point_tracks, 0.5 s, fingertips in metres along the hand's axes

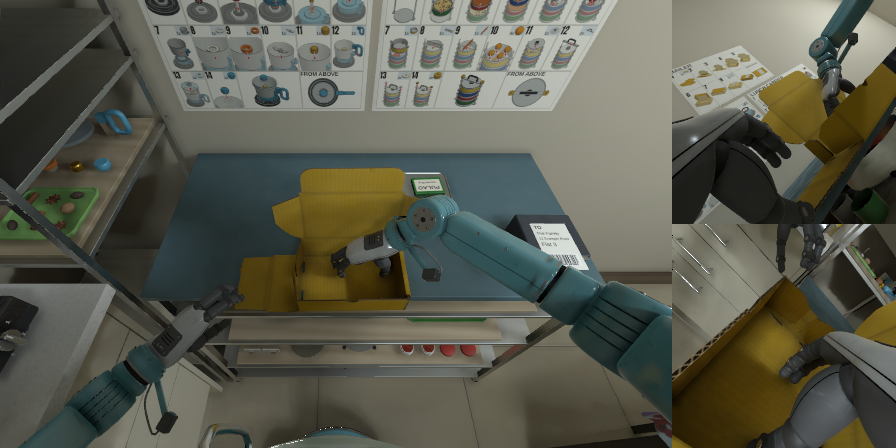R 56 104 687, 0 56 83, -100 -4 3, 75, tips 15 2 125, 21 89 125, 4 94 126. L -201 164 603, 45 -11 89, -45 83 33, 52, tips 15 -13 124, 21 -80 125, 4 -81 125. Base. Head 0 52. Camera 622, 0 -62 -79
0: (365.7, 242.9, 0.587)
1: (383.1, 272.2, 0.685)
2: (339.2, 270.0, 0.688)
3 thumb: (0.015, 0.002, 0.125)
4 index: (0.021, 0.089, 0.125)
5 middle: (0.004, 0.094, 0.126)
10: (172.0, 336.6, 0.497)
11: (222.7, 323.6, 0.615)
12: (235.6, 295.1, 0.591)
13 thumb: (0.015, -0.013, 0.124)
14 index: (0.021, -0.080, 0.125)
15 middle: (0.004, -0.081, 0.125)
base: (0.000, 0.000, 0.000)
head: (0.000, 0.908)

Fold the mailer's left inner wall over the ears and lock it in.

0: (365.5, 246.4, 0.594)
1: (384.7, 275.0, 0.691)
2: (339.3, 273.2, 0.695)
3 thumb: (0.015, 0.000, 0.125)
4 index: (0.021, 0.094, 0.125)
5 middle: (0.004, 0.093, 0.126)
10: (178.5, 342.3, 0.514)
11: (227.0, 326.5, 0.633)
12: (238.6, 299.1, 0.607)
14 index: (0.021, -0.081, 0.125)
head: (0.002, 0.908)
